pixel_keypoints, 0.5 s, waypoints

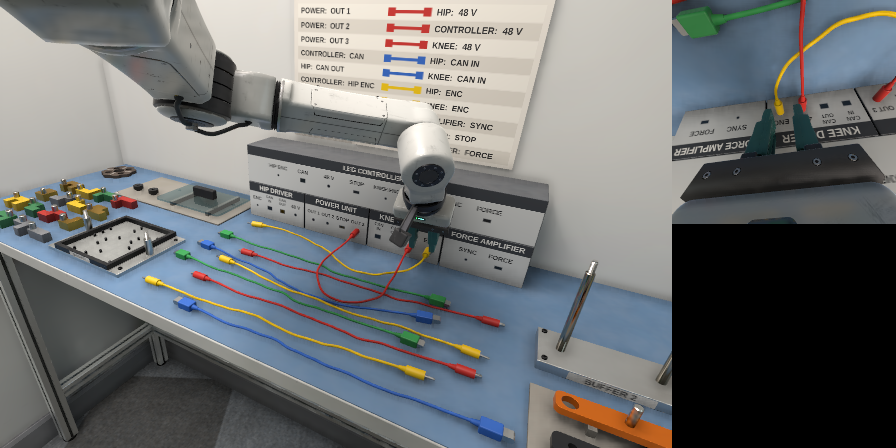R 169 33 731, 17 58 80, -91 -21 35, 27. Base. Camera 407, 4 -90 -44

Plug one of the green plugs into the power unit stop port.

R538450463545510485520508464 B500500500
